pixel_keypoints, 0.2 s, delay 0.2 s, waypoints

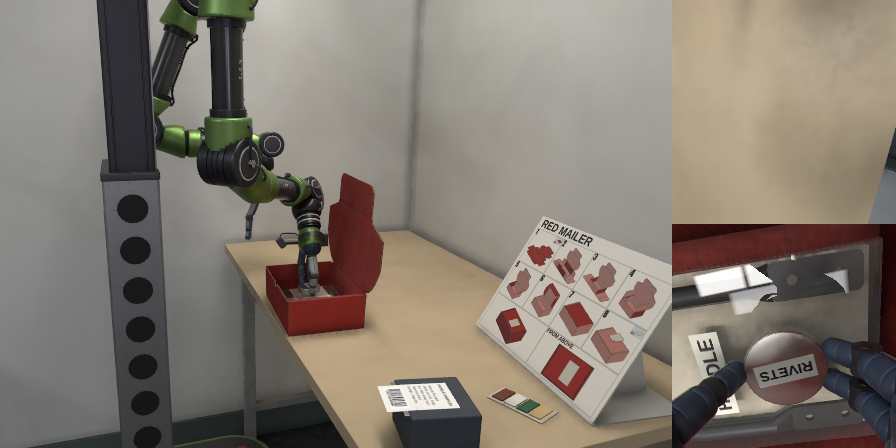R -68 155 1463, -2 97 24, -25 -23 94, 49, tips 0 -33 145, 12 33 147, -12 33 147. L -174 2 1680, 35 90 26, -88 41 -25, 126, tips 0 90 136, 12 -89 137, -12 -89 137. Base. Camera 553, 2 -97 -24

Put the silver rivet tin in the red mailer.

R473521500477598492469580507t500487500i500512500m500512500 L425444500418515500462485500t500500500i500501500m500500500 B500500500
